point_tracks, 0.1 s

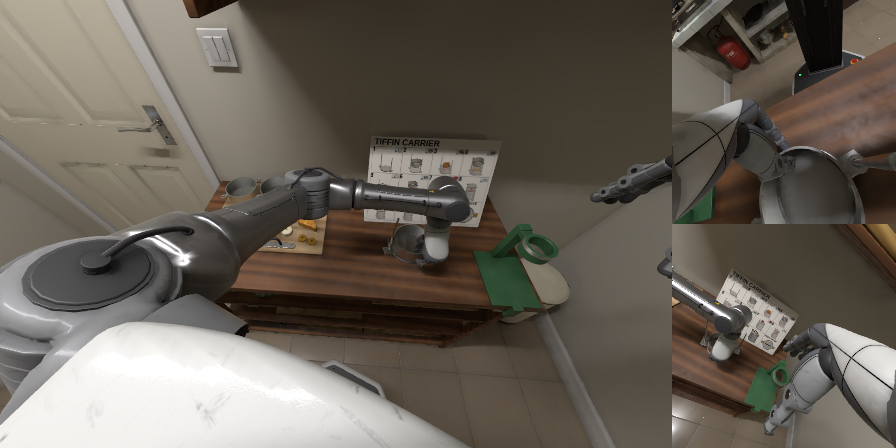R 401 4 301, 0 63 78, 18 -76 62, 104, tips 9 -10 133, 25 112 135, 7 113 135, -11 113 131. L 259 104 709, -5 39 92, -10 -92 38, 3, tips 16 -36 134, 17 -62 135, 7 -49 69, -11 -46 61. Base. Head 25 51. Camera 661, 0 -63 -78
0: (765.7, 145.5, 0.208)
1: (666.4, 266.2, 0.263)
2: (606.5, 194.2, 0.340)
3: (0.009, -0.010, 0.133)
4: (0.025, 0.112, 0.135)
5: (0.007, 0.113, 0.135)
6: (-0.011, 0.113, 0.131)
10: (434.4, 244.4, 0.599)
11: (416.0, 252.4, 0.714)
12: (417.8, 259.4, 0.705)
13: (0.016, -0.036, 0.134)
14: (0.017, -0.062, 0.135)
15: (0.007, -0.049, 0.069)
16: (-0.011, -0.046, 0.061)
base: (0.000, 0.000, 0.000)
head: (0.440, 0.890)

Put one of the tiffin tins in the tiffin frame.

0: (765.6, 145.4, 0.208)
1: (666.3, 266.2, 0.263)
2: (606.5, 194.2, 0.340)
10: (434.4, 244.4, 0.599)
11: (415.5, 250.3, 0.716)
12: (418.3, 261.5, 0.702)
13: (0.015, -0.028, 0.135)
14: (0.016, -0.074, 0.135)
15: (0.007, -0.048, 0.074)
16: (-0.010, -0.043, 0.068)
